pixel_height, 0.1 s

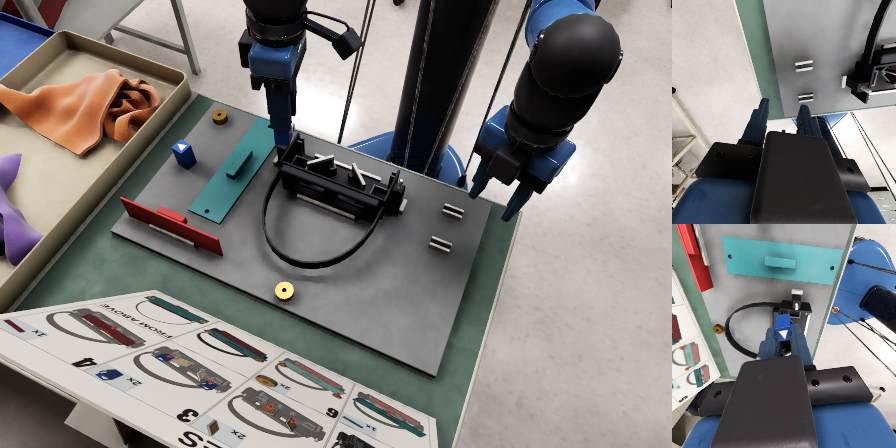R -59 480 461, -1 100 -9, 17 9 98, 21. L 229 513 348, -2 100 -5, -72 2 69, 42. Base. Camera 632, 2 86 51, 100 -3 0

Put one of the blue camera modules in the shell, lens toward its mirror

R293118138505517498489 L506201119500483501500 B500500500
